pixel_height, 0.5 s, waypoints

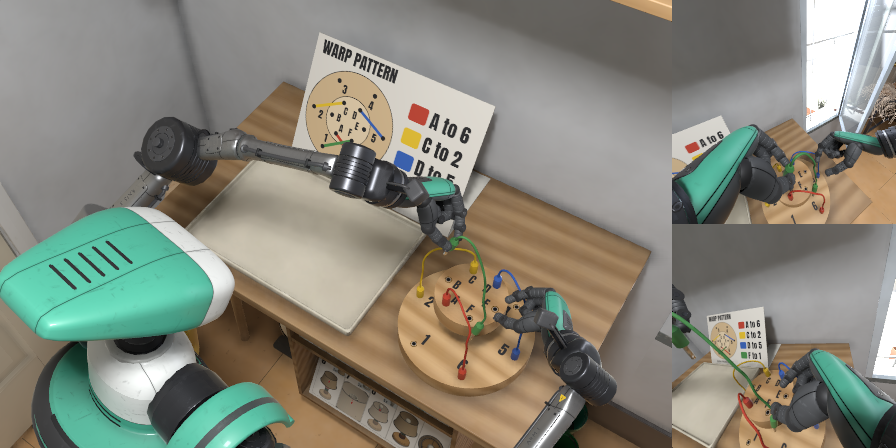R 227 1116 642, -64 62 44, 56 -1 83, 12, tips 15 27 125, 15 66 126, 7 44 74, -10 41 66, -21 39 60. L 131 984 692, 32 88 -34, -72 0 -69, 2, tips 15 -35 124, 16 -59 125, 7 -45 62, -10 -43 56, -22 -42 51. Base. Camera 1356, -4 80 59, 100 5 0

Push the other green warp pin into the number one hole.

R506307241500500500501t500500500i500500500m500499499r500500500l500500500 L452229393500499499498t501491497i502510497m500501501r500500500l501501501 B500500500
